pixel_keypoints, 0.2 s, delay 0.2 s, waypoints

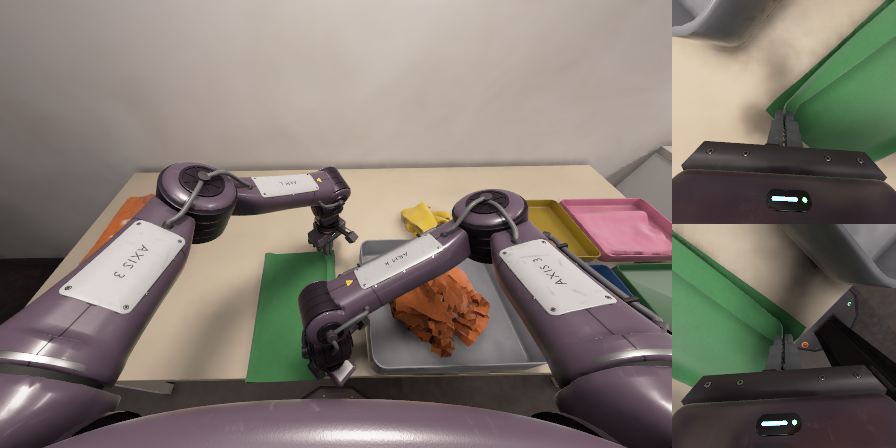R -17 331 570, -2 63 78, 70 56 -43, 2. L -27 86 774, -2 65 76, -70 53 -47, 2. Base. Head 0 50. Camera 678, -1 -64 -77

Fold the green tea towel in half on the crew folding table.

R491691510491704504495711509 L490504502490540507493537500 B500500500 E498500
